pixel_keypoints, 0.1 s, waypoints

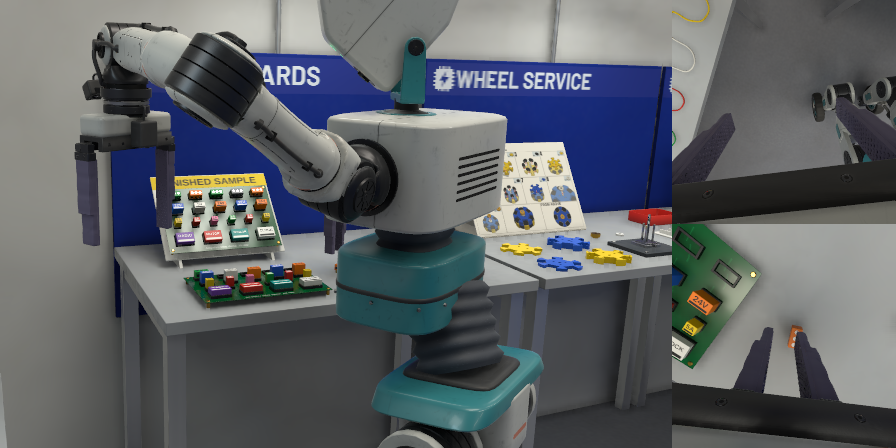R -4 57 1851, -4 98 22, 56 -16 81, 28. L -301 5 1113, -3 97 22, 54 -17 83, 128. Base. Camera 529, 3 -97 -22

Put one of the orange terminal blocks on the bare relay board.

R506478509500553509511547509 L291382500330492500253518500 B500500500
